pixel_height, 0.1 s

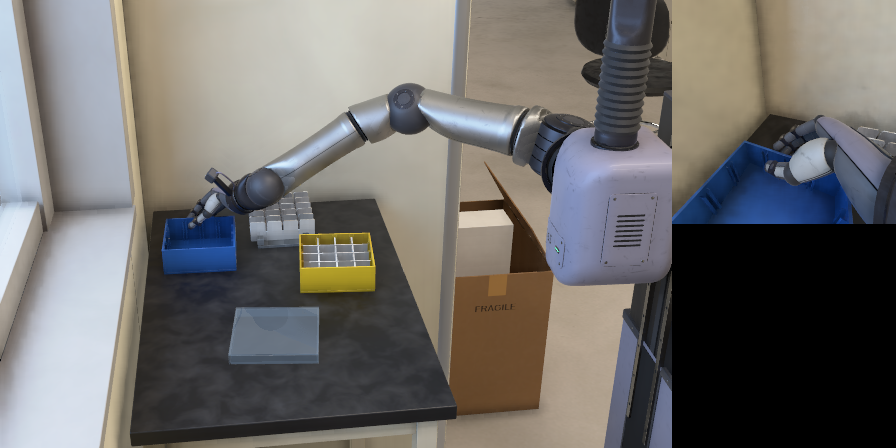R -279 801 1640, -74 67 -7, -10 0 99, 16, tips 13 25 105, 18 54 106, 4 54 105, -10 54 102. Base. Camera 845, 0 44 90, 100 0 0

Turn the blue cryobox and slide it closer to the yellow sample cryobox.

R192220042500500500499t500500500i500500500m500500500r500500500 B500500500
